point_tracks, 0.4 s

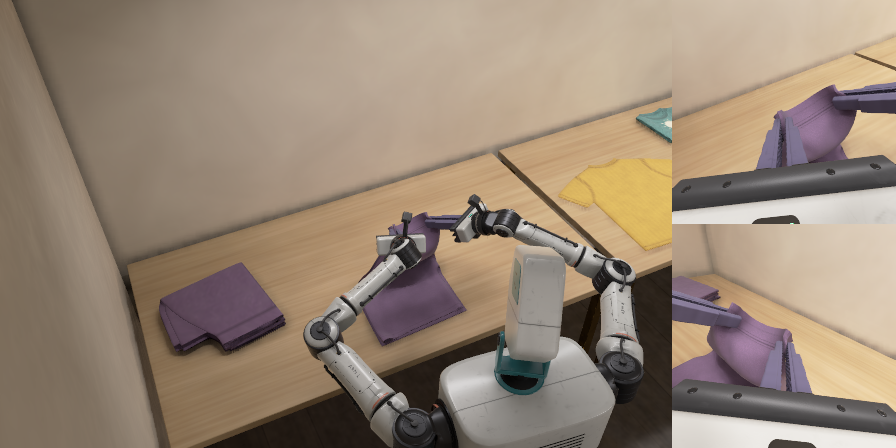R 282 -6 1926, -67 -2 74, 62 -57 54, 7. L 171 28 1891, -2 -19 98, 100 -6 1, 7. Base. Camera 2278, -6 -75 -66
0: (463.4, 221.6, 1.836)
1: (427.9, 223.6, 1.918)
2: (432.8, 218.4, 1.933)
10: (398.8, 241.6, 1.773)
11: (398.5, 232.5, 1.891)
12: (389.2, 233.1, 1.891)
base: (0.000, 0.000, 0.000)

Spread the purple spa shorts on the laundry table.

0: (460.7, 217.3, 1.851)
1: (425.8, 219.2, 1.934)
2: (430.3, 214.4, 1.947)
10: (396.1, 237.1, 1.788)
11: (395.6, 228.3, 1.906)
12: (387.1, 228.8, 1.905)
base: (-0.019, 0.000, -0.002)
